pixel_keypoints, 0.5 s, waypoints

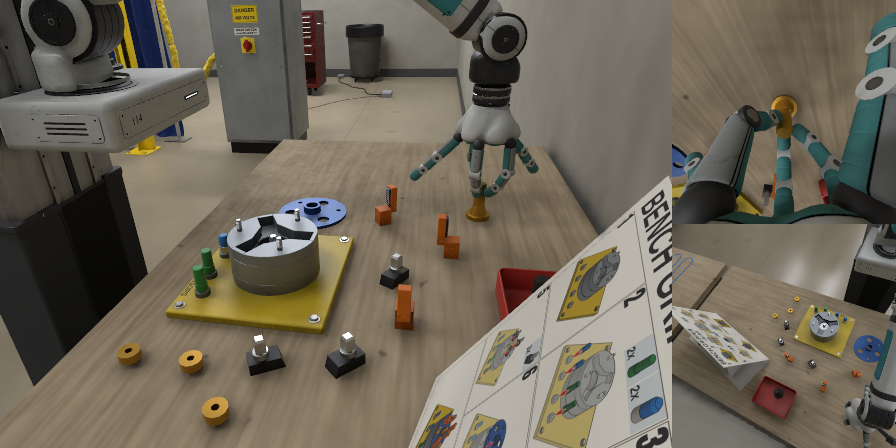R 262 -68 829, 3 89 46, 8 45 -89, 17, tips 0 -17 147, 113 -36 129, 10 14 147, -9 13 148, -112 -37 130. Base. Camera 392, -4 -89 -46

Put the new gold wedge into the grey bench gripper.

R650342499640438490644444508t500518490i490503509m491488492r508489491l510503508
